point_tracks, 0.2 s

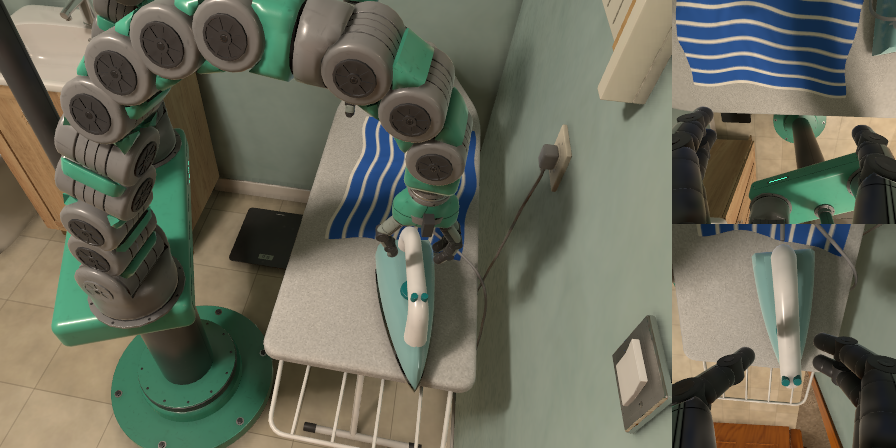R 128 42 830, 0 59 80, 100 3 -2, 55, tips 0 -37 145, 12 35 146, -12 35 146. L 41 -267 1003, 0 66 76, -21 74 -64, 126, tips 0 75 145, 12 -74 147, -12 -74 147. Camera 1721, 0 -66 -75
0: (425.3, 202.2, 0.734)
1: (391.4, 248.6, 0.831)
2: (438.5, 249.9, 0.829)
3: (0.000, -0.037, 0.145)
4: (0.012, 0.035, 0.146)
5: (-0.012, 0.035, 0.146)
10: (358.7, 26.1, 0.912)
11: (349.2, 107.2, 0.956)
12: (363.0, 64.1, 1.050)
13: (0.000, 0.075, 0.145)
14: (0.012, -0.074, 0.147)
15: (-0.012, -0.074, 0.147)

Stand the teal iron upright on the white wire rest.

0: (424.6, 209.4, 0.745)
1: (393.7, 254.4, 0.842)
2: (435.3, 255.6, 0.841)
3: (0.000, -0.035, 0.145)
4: (0.012, 0.033, 0.146)
5: (-0.012, 0.033, 0.146)
